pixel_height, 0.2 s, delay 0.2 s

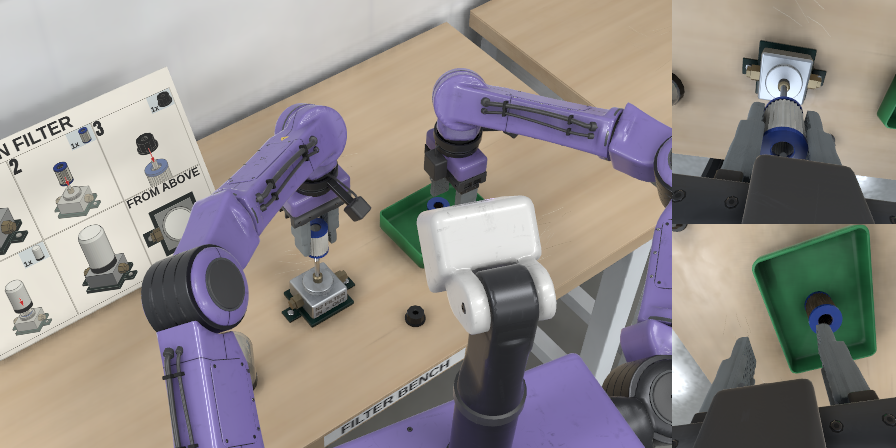R 158 1188 1087, 0 100 0, -48 0 88, 56. L -49 1153 984, 0 100 0, 83 0 56, 34. Base. Camera 1300, -1 75 66, 100 2 0

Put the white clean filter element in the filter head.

L315243134500500500494
